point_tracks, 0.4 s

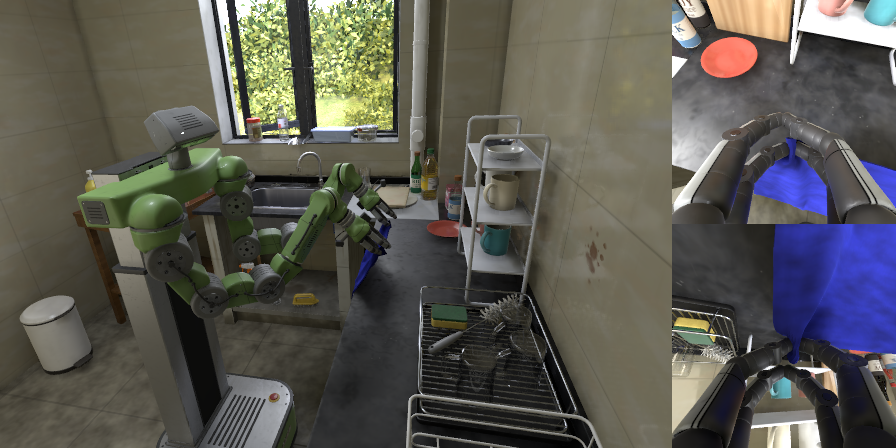R 154 79 1243, 74 59 32, -9 -39 92, 1, tips 19 3 144, 18 20 145, -18 4 147, -18 -5 147. L 207 -21 1465, 71 64 29, 2 39 -92, 0, tips 19 3 147, 18 -7 149, -18 1 144, -18 18 146. Camera 739, -5 -92 -40
0: (355.4, 225.9, 1.204)
1: (382.7, 248.8, 1.233)
2: (381.4, 245.9, 1.252)
3: (0.019, 0.003, 0.144)
4: (0.018, 0.020, 0.145)
5: (-0.018, 0.004, 0.147)
6: (-0.018, -0.005, 0.147)
10: (367.5, 197.0, 1.430)
11: (389.2, 218.6, 1.456)
12: (388.4, 216.6, 1.474)
13: (0.019, 0.003, 0.147)
14: (0.018, -0.007, 0.149)
15: (-0.018, 0.001, 0.144)
16: (-0.018, 0.018, 0.146)

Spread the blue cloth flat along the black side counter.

0: (378.3, 242.2, 1.210)
1: (404.7, 264.6, 1.240)
2: (403.1, 261.7, 1.258)
3: (0.018, 0.023, 0.130)
4: (0.018, -0.014, 0.128)
5: (-0.018, -0.034, 0.120)
6: (-0.018, 0.032, 0.121)
10: (387.3, 209.7, 1.439)
11: (407.8, 232.1, 1.462)
12: (407.0, 229.9, 1.481)
13: (0.019, -0.025, 0.130)
14: (0.018, 0.034, 0.120)
15: (-0.018, 0.029, 0.123)
16: (-0.018, -0.017, 0.127)
